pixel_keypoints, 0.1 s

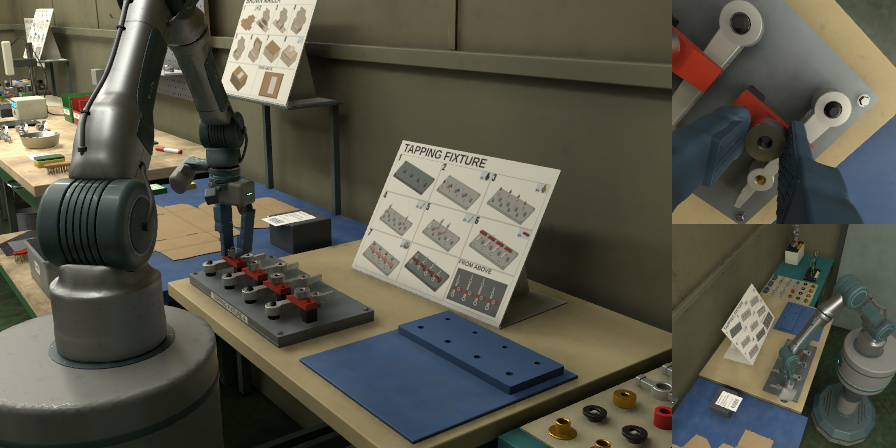R -220 53 1596, 2 96 27, -85 -12 51, 26. Base. Camera 560, -3 -96 -28

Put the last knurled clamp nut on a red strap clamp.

R393452502398538505394534501 B500500500
